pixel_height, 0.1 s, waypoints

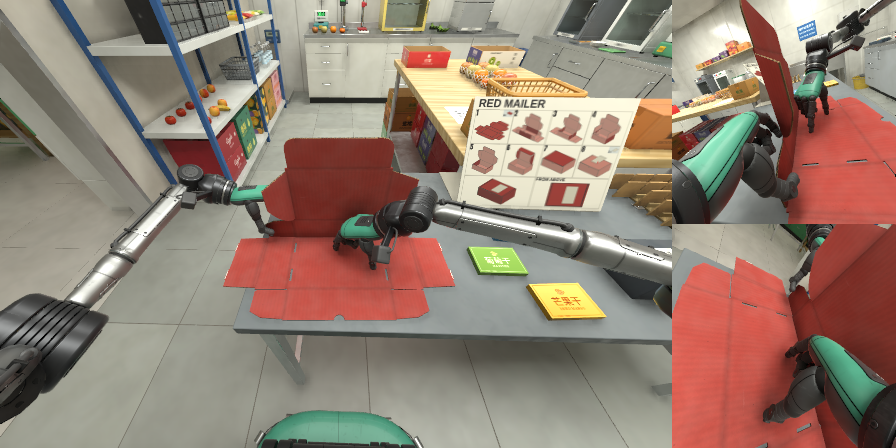R 40 448 322, -1 100 1, -84 -1 54, 61, tips 14 -6 124, 14 97 126, 6 43 71, -10 41 63, -21 39 57. L -131 403 386, 52 82 -24, -84 44 -32, 41, tips 15 -8 117, 14 -85 118, 6 -43 74, -10 -40 67, -21 -39 60. Base. Head 2 36. Camera 463, 0 72 69, 100 0 0

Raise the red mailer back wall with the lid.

R353260000499500499499t501503501i501500500m500500502r500500501l500500499 L285223052519521501499t500501501i500500500m500499500r500500500l500500500 B500500500 E502500
